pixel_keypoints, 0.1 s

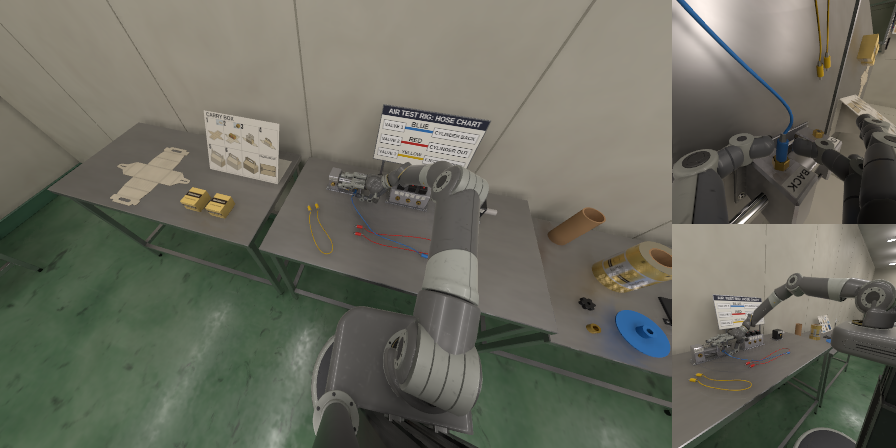R 90 -153 1115, -73 19 65, -63 -53 -56, 20, tips 0 -24 157, 30 101 173, 0 20 160, -30 103 173. Base. Camera 889, 0 -56 -83

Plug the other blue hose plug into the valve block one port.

R537442500520457504513448496t500498501i500516489m500504500r500518488 B500500500
